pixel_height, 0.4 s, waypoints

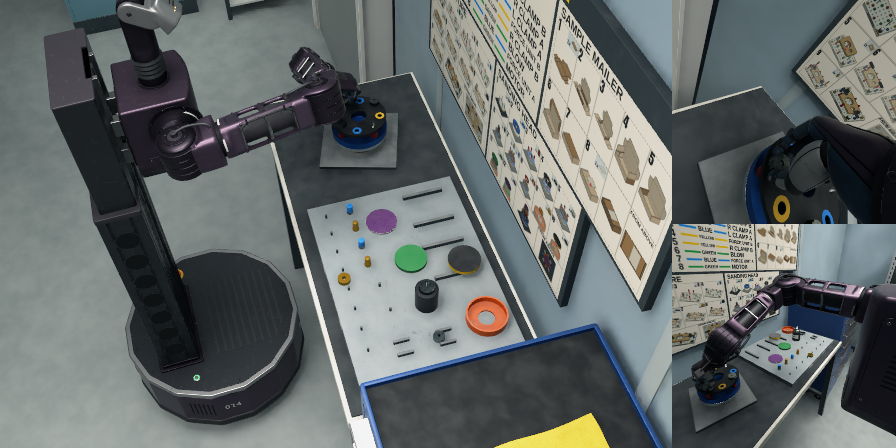R -78 1463 1573, 0 100 1, 91 0 42, 16, tips 13 24 104, 21 52 105, 4 53 105, -8 34 48, -18 34 43. Base. Camera 1577, -5 78 62, 100 7 0

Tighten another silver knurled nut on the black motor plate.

R343100114499570500486t503519494i497489496m501492497r500501499l500501499
